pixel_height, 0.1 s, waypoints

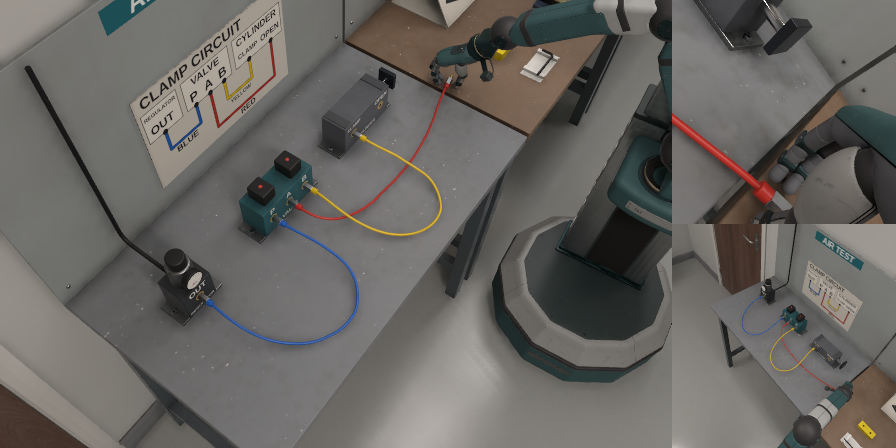R 280 1223 1206, 4 100 8, -90 0 43, 27, tips 15 25 125, 21 68 126, 4 68 125. Base. Camera 1238, -1 85 53, 100 1 0

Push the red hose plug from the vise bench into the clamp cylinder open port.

R447082013500500500499t501504500i500497500m500497500 B499500500
